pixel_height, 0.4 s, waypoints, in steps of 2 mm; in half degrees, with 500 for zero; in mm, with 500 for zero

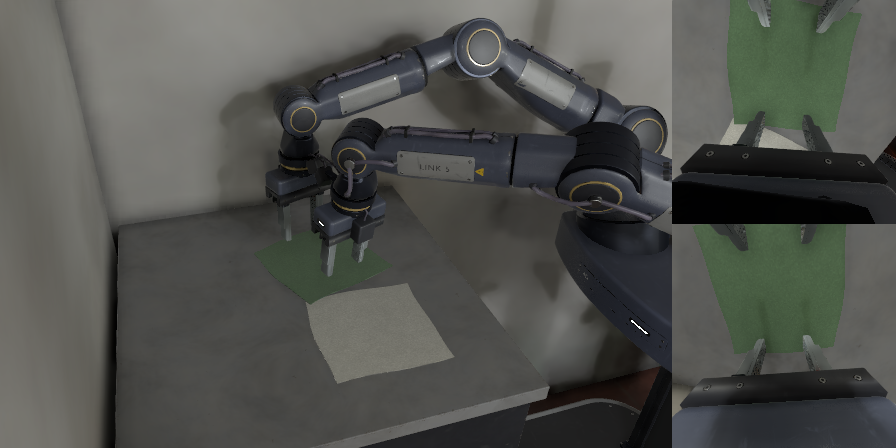R -60 581 883, 0 100 0, -80 0 -60, 53. L 15 582 783, -10 99 13, 80 0 60, 53. Camera 1506, 0 55 84, 100 -1 0

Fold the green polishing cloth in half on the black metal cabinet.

R302238449500501500500 L342270450500502500500
